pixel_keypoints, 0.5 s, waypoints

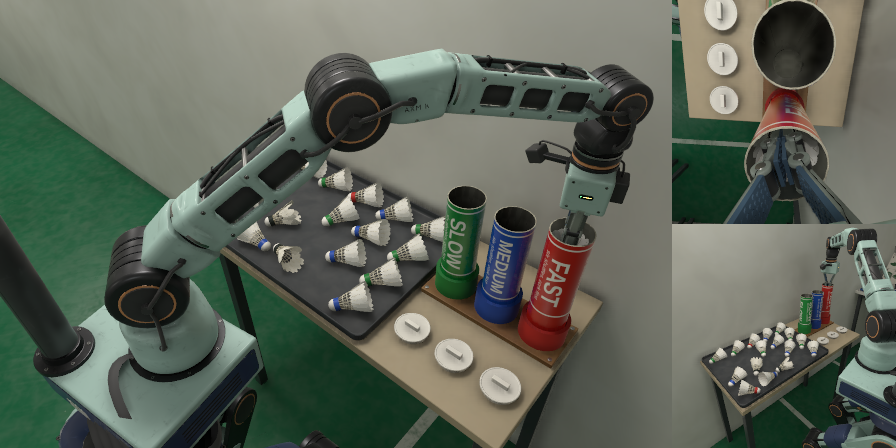R 376 48 854, 6 75 66, 41 -62 67, 0. Camera 845, -6 -75 -66

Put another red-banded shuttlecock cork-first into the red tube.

R746454497726548496728533500
